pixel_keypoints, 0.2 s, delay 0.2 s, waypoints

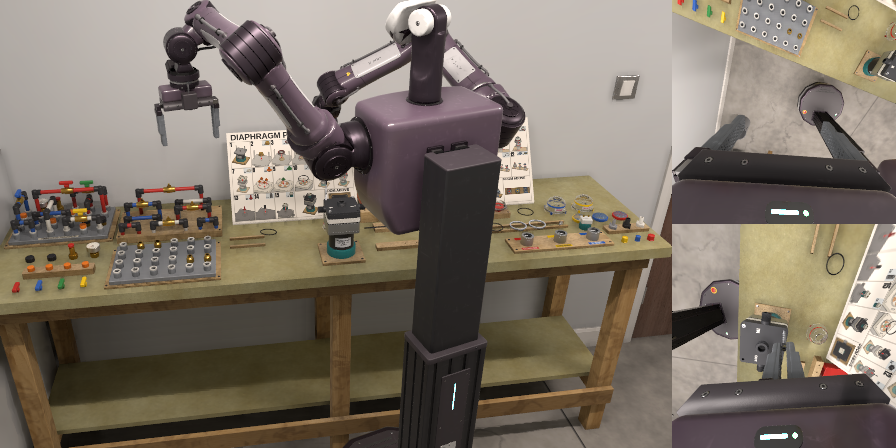R -28 -142 1934, 0 88 48, -41 -44 80, 7. L -337 -204 1533, 0 88 48, 91 -20 36, 110. Base. Camera 1064, 0 -87 -49

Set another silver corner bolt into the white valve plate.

R489374502490433504489428501 L349292500382361500327374500 B500501500
